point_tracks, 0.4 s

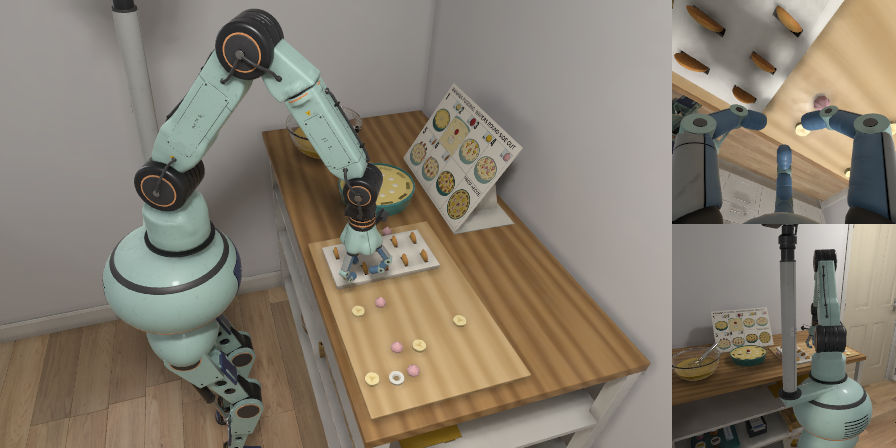R 58 113 1176, 1 77 64, 38 59 -71, 42, tips 0 -29 132, 25 15 133, -25 15 132. Base. Camera 921, 0 -77 -63
0: (360.5, 232.4, 1.098)
1: (353.9, 261.8, 1.198)
2: (364.6, 278.8, 1.154)
3: (0.000, -0.029, 0.132)
4: (0.025, 0.015, 0.133)
5: (-0.025, 0.015, 0.132)
base: (0.000, 0.000, 0.000)

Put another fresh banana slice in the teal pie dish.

0: (357.8, 265.2, 1.077)
1: (352.0, 292.6, 1.176)
2: (361.8, 311.4, 1.130)
